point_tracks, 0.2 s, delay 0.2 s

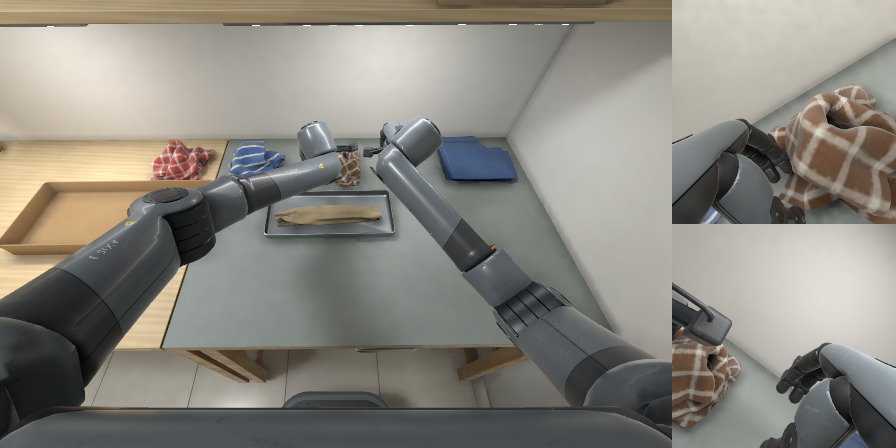R 136 -182 751, 0 36 93, 0 -93 36, 50, tips 16 14 124, 27 80 125, 6 80 125, -13 40 67. L -55 -159 850, 0 57 82, 26 79 -55, 36, tips 17 -22 123, 26 -74 125, 6 -74 124, -13 -40 67. Base. Head 0 54. Camera 629, 0 -58 -81
0: (395.6, 122.4, 0.640)
1: (387.3, 165.4, 0.739)
2: (385.7, 143.0, 0.764)
3: (0.016, 0.014, 0.124)
4: (0.027, 0.080, 0.125)
5: (0.006, 0.080, 0.125)
6: (-0.013, 0.040, 0.067)
10: (314.3, 136.4, 0.751)
11: (318.8, 176.0, 0.834)
12: (314.6, 163.1, 0.865)
13: (0.017, -0.022, 0.123)
14: (0.026, -0.074, 0.125)
15: (0.006, -0.074, 0.124)
16: (-0.013, -0.040, 0.067)
base: (0.000, 0.000, 0.000)
head: (0.000, 0.949)

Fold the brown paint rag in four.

0: (395.2, 122.4, 0.639)
1: (387.0, 165.4, 0.738)
2: (385.4, 142.9, 0.764)
4: (0.026, 0.080, 0.125)
10: (315.3, 141.2, 0.763)
11: (319.7, 180.4, 0.845)
12: (315.3, 166.3, 0.878)
13: (0.017, -0.018, 0.123)
14: (0.026, -0.075, 0.125)
15: (0.006, -0.075, 0.125)
